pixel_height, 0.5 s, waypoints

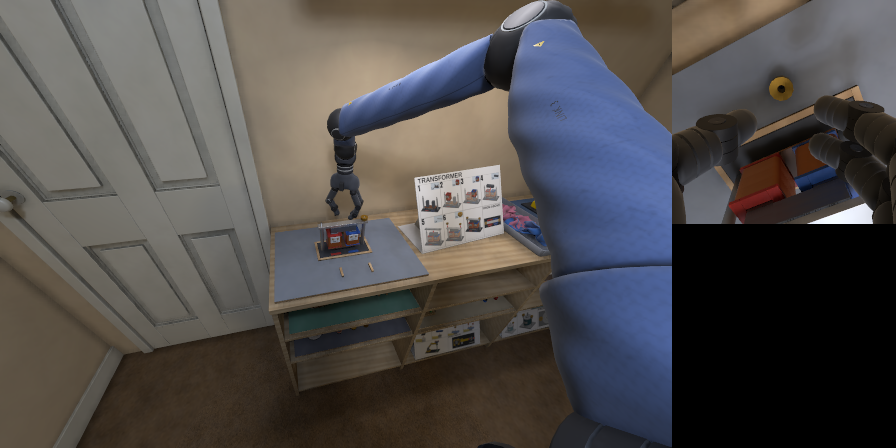R 33 504 768, 0 100 0, 95 0 -30, 40, tips 0 -31 177, 15 31 178, -15 31 178. Camera 628, 0 59 81, 100 0 0

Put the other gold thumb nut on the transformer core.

R342222069500425500501t500500500i500500500m500500500
